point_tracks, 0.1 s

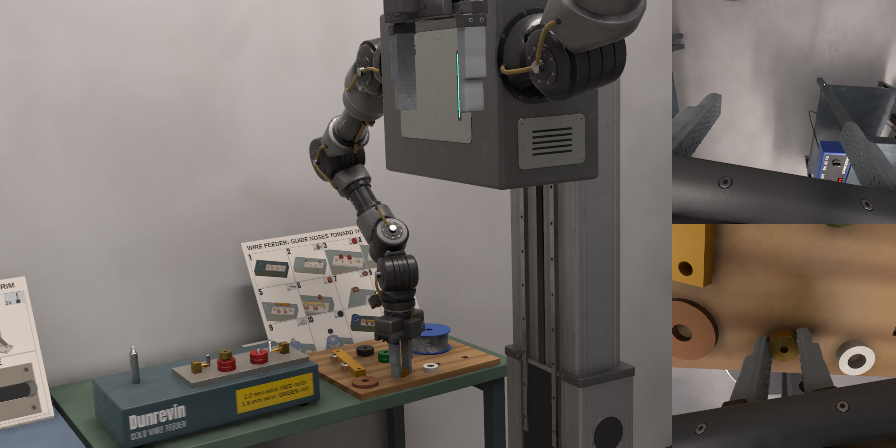R 138 305 1900, 5 98 17, 69 -16 71, 24. L 95 -119 851, 5 98 17, 41 13 -90, 110. Base. Camera 1417, -5 -98 -17
0: (398.2, 313.0, 1.879)
1: (393.8, 371.0, 1.884)
2: (407.2, 365.3, 1.915)
10: (431.2, -34.3, 0.831)
11: (473.4, 97.6, 0.792)
12: (402.6, 96.6, 0.910)
base: (0.000, 0.000, 0.000)

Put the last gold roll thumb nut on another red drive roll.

0: (396.1, 308.8, 1.879)
1: (395.5, 365.3, 1.892)
2: (401.4, 362.7, 1.906)
10: (431.1, -34.3, 0.831)
11: (473.3, 97.6, 0.792)
12: (402.5, 96.6, 0.910)
